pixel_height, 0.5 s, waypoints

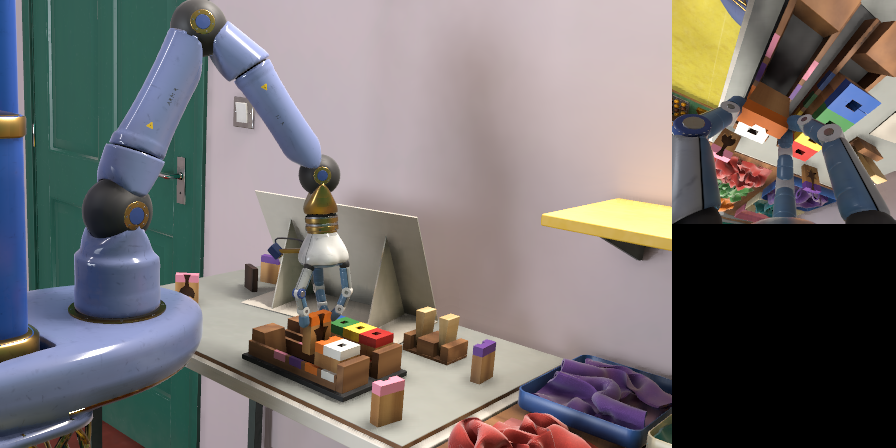R 6 444 1355, 10 99 -9, 67 0 74, 36, tips 0 -56 148, 8 7 148, -9 7 148. Base. Camera 574, 1 20 98, 100 -6 0

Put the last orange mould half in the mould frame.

R326314126500499500485t500514499i497491497m504491496 B500500500
